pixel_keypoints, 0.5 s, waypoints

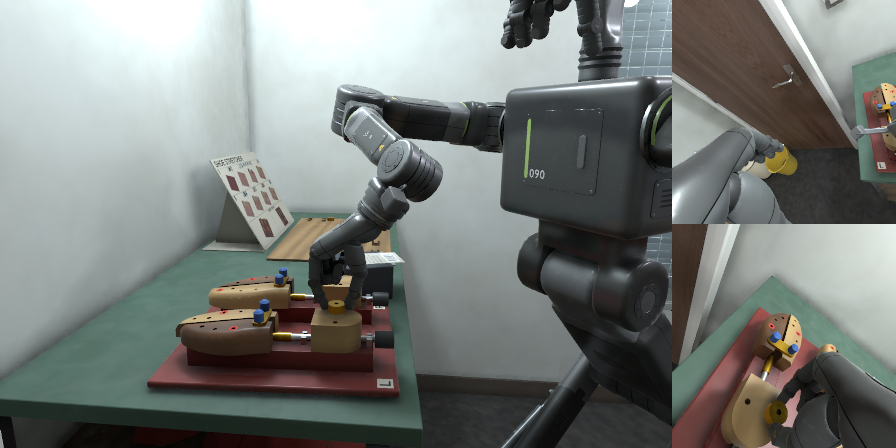R 0 116 665, 1 98 21, -99 -3 15, 10, tips 12 29 124, 16 63 125, 6 44 70, -10 40 62, -21 39 56. L 217 -182 434, 0 98 22, 88 -10 46, 96, tips 15 12 123, 21 -106 124, 4 -106 125, -13 -107 122, -28 -104 102. Base. Camera 361, 0 -98 -22

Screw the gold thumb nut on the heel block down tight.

R499498497502617488497610509t506517495i501485496m500500494r500500496l500501496 L732088499 B500500500
